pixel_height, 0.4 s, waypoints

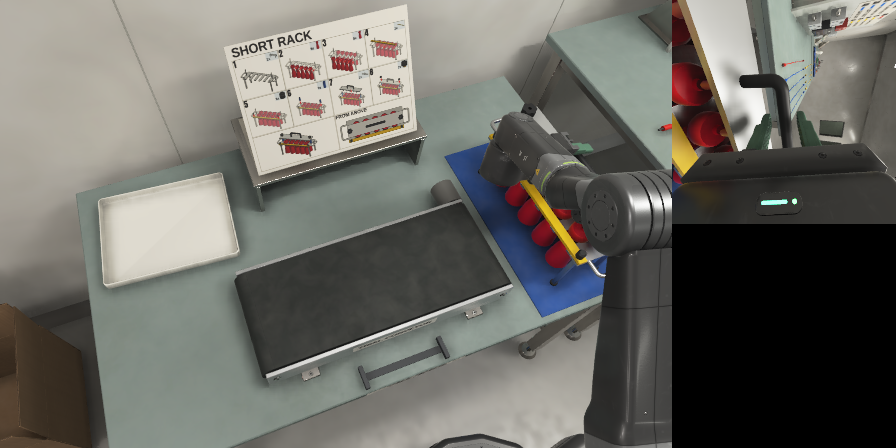R 538 831 655, 89 31 34, 29 -95 11, 36. Base. Camera 1082, 1 87 50, 100 -1 0

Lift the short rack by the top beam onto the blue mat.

R556153295500500500500 B500500500
